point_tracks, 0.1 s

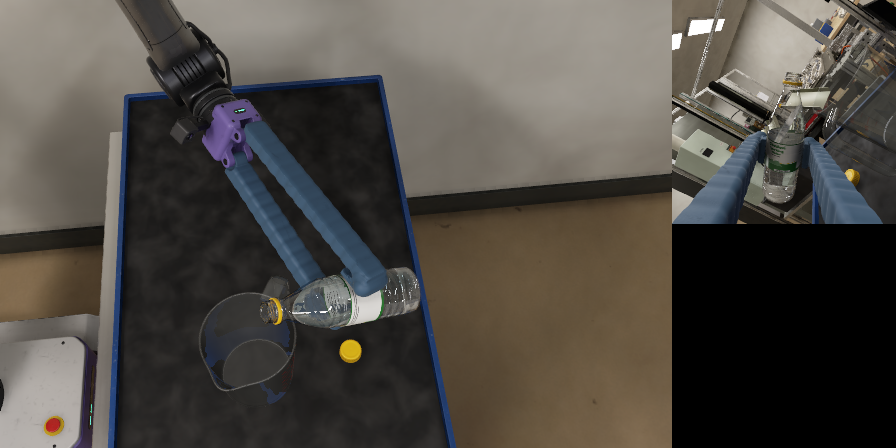R 18 87 856, 57 76 -29, -40 58 71, 59. Camera 1897, 2 -50 -87
0: (296.7, 219.7, 0.891)
1: (362.8, 275.7, 0.828)
2: (336.9, 307.0, 0.884)

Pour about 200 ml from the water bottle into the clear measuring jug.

0: (296.9, 218.9, 0.890)
1: (361.3, 277.0, 0.830)
2: (338.4, 304.7, 0.880)
